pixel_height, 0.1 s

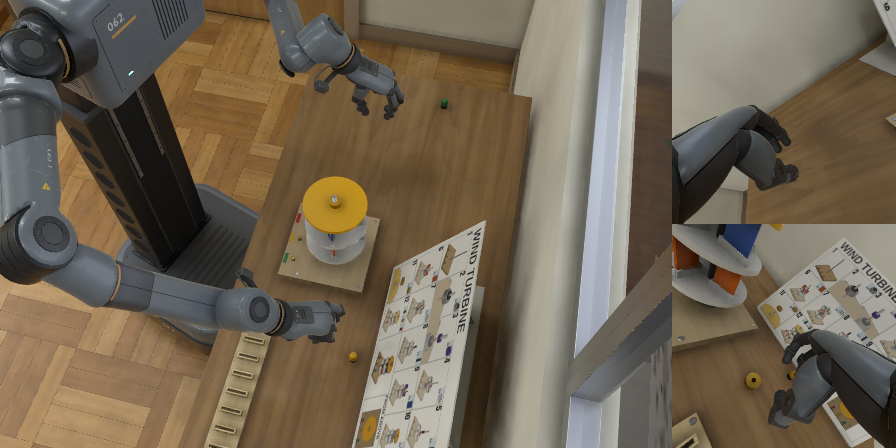R -67 1268 486, 5 100 -2, 98 -4 21, 24, tips 17 18 107, 27 75 109, 6 43 74, -13 40 66. L 61 1181 950, 3 100 0, -99 3 10, 30, tips 17 -23 124, 26 -70 125, 6 -70 124, -13 -40 67. Base. Camera 1337, -2 87 49, 100 2 0

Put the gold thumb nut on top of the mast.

R314330071502500501501t500499500i500500500m500500500r500500499 L376109156500500500501t500500500i500500500m500500500r500500500 B500500500
